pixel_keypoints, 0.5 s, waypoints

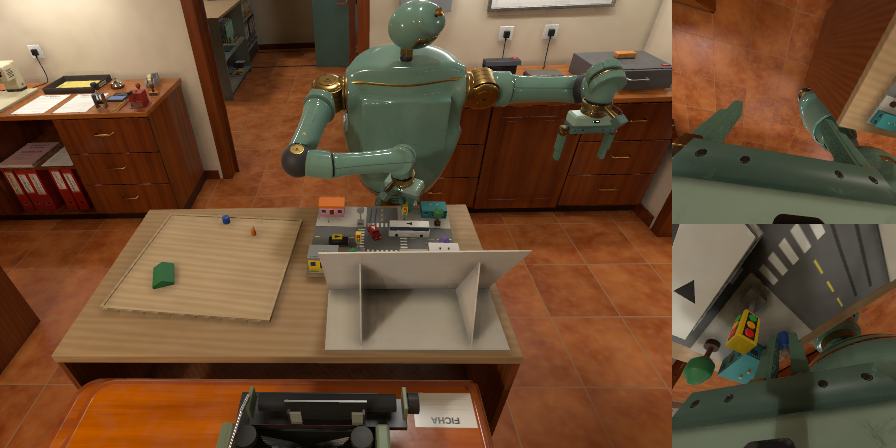R 229 -57 1322, 22 60 77, -82 -31 48, 15. L 673 -193 1144, 4 79 61, -100 2 4, 110. Base. Camera 812, -4 -79 -61

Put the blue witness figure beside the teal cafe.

R566438504573477507567474502 L755333500 B500500500
